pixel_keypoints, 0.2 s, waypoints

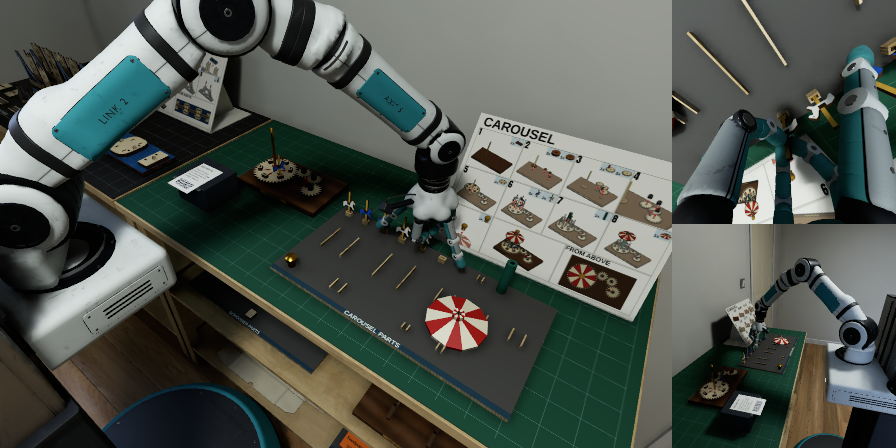R 200 24 875, 8 68 72, 61 -61 51, 3, tips 0 -9 132, 101 -33 139, 6 7 133, -7 7 133, -96 -31 143. Base. Camera 644, 1 -76 -65

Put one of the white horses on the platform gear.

R595447490588512493592505489t500507494i500500500m495494494r505495494l496499497 B500500500
